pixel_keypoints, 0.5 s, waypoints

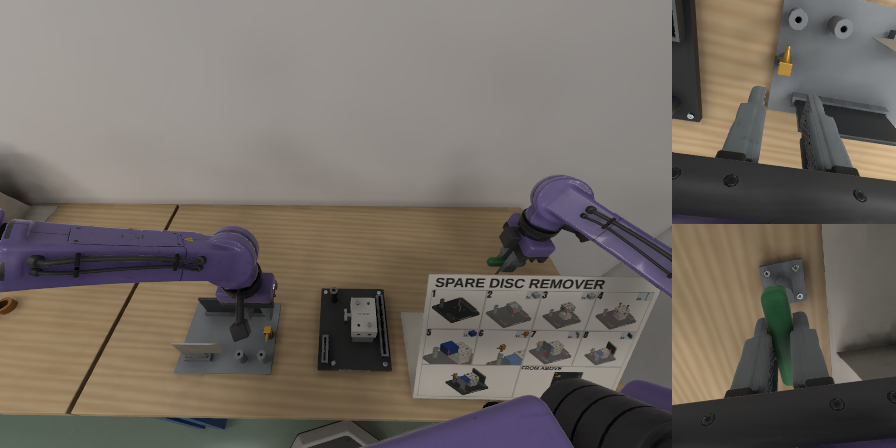R 396 90 652, 1 65 76, -2 76 -65, 17. L -160 184 585, 0 65 76, -100 -1 2, 32. Base. Camera 705, 0 -65 -76

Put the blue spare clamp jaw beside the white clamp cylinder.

R691514519664555508667566525 L409588501 B500500500
